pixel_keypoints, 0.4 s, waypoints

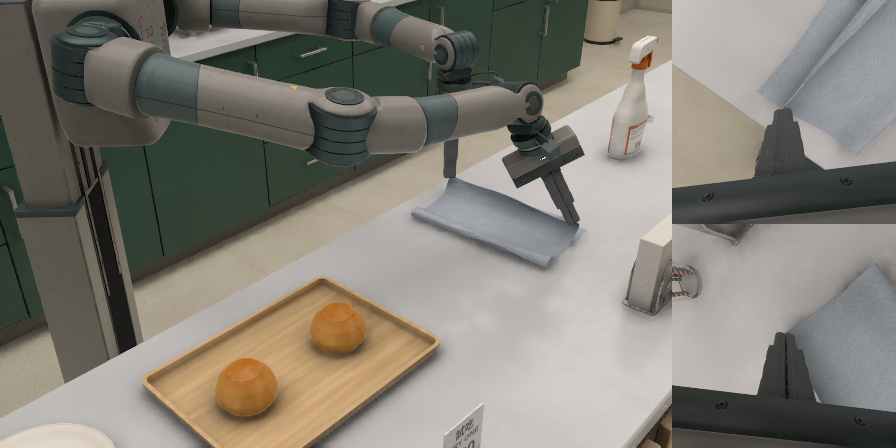R 438 -16 1324, 51 74 45, -86 45 24, 0. L 242 -112 1509, 3 87 49, 2 49 -87, 0. Camera 703, -4 -87 -49

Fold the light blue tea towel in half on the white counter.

R711419513738488512731493511 L619349512617430511615424511
